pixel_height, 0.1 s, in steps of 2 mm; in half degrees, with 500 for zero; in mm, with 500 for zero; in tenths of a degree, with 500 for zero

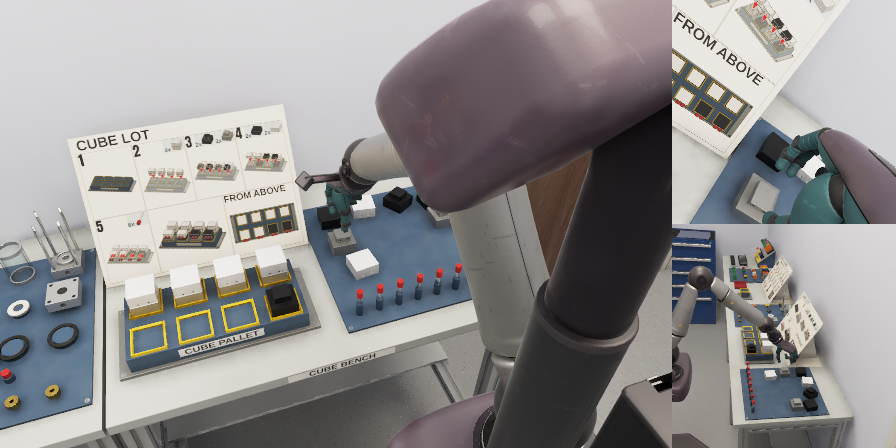R -7 710 843, 0 100 0, -27 0 96, 45, tips 14 17 124, 24 77 125, 6 77 125, -10 40 66, -22 39 60. Base. Camera 1602, -1 65 76, 100 2 0

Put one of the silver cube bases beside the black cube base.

R341217443500500500500t500500500i500500500m500500500r500500500l500500500 B500500500
